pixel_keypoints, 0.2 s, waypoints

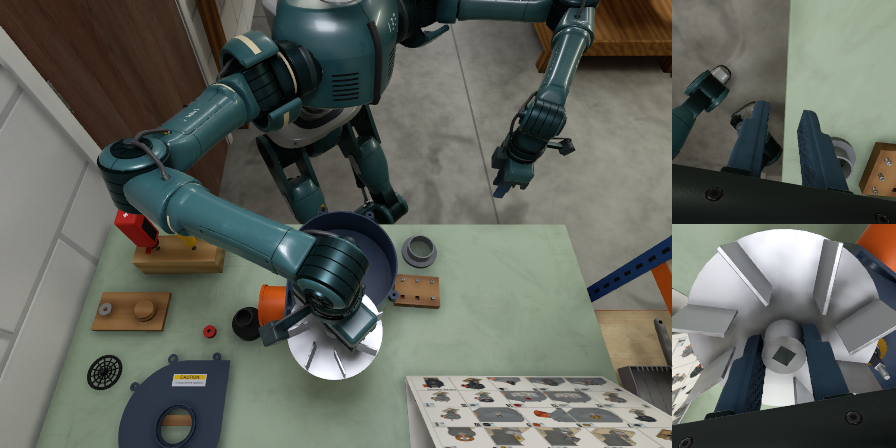R -2 155 584, 0 50 87, -71 -61 35, 30. L 371 -84 867, 0 49 87, -19 85 -48, 24. Base. Camera 1635, -1 -50 -87

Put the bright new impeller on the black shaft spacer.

R498558547507616544490592535 L683392500661455500661432500 B500500500
